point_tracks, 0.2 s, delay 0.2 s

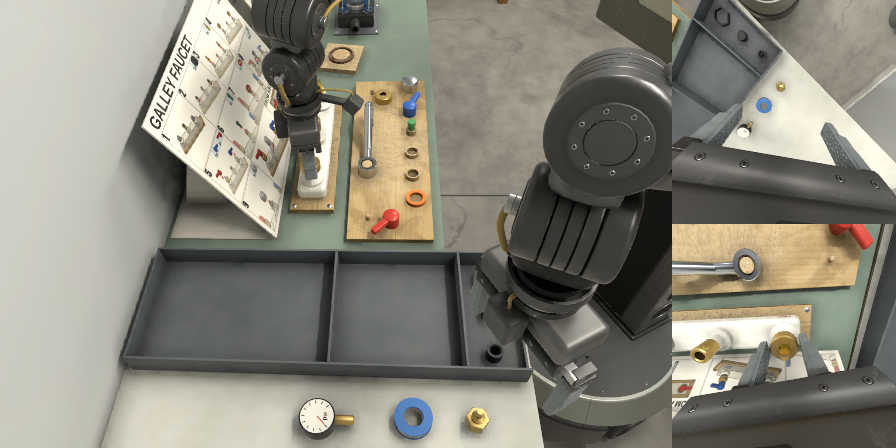R -46 -108 955, 7 61 79, 12 78 -62, 41. L 182 127 551, 7 62 78, 42 69 -58, 110. Camera 761, -7 -62 -78
0: (300.2, 108.0, 0.860)
1: (307.2, 149.2, 0.974)
2: (310.2, 174.1, 0.936)
10: (543.1, 286.2, 0.457)
11: (558.5, 406.2, 0.513)
12: (478.5, 299.0, 0.589)

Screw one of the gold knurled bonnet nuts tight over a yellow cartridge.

0: (300.4, 108.2, 0.861)
1: (307.6, 151.3, 0.971)
2: (310.1, 172.1, 0.939)
10: (543.4, 286.3, 0.457)
11: (558.8, 406.2, 0.513)
12: (478.6, 299.1, 0.588)
